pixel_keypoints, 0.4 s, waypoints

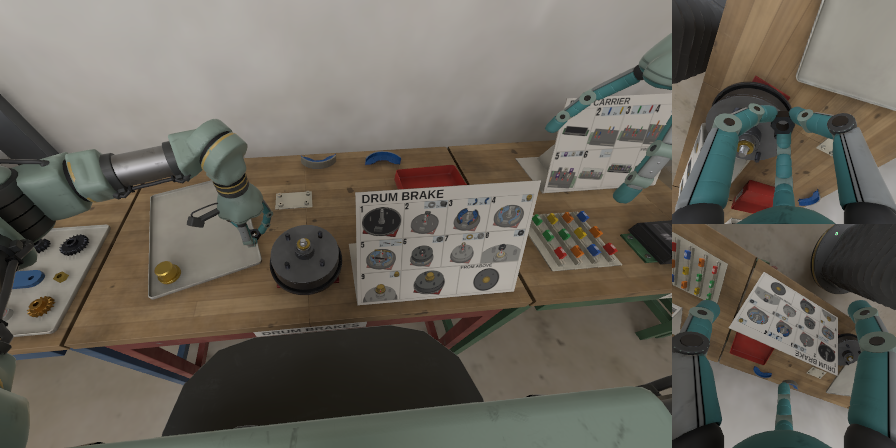R 374 -96 359, 0 61 79, -100 7 -5, 142, tips 0 -82 147, 71 41 147, -71 41 147. L -194 23 629, 0 61 79, -93 -28 23, 18, tips 0 15 146, 15 -9 146, -16 -10 146. Base. Head -5 52. Camera 682, 0 -61 -79

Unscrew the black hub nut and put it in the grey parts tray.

R868241500833387500720396500 L369469529386514527391524523t500486493i480510488m520510489 B500500500
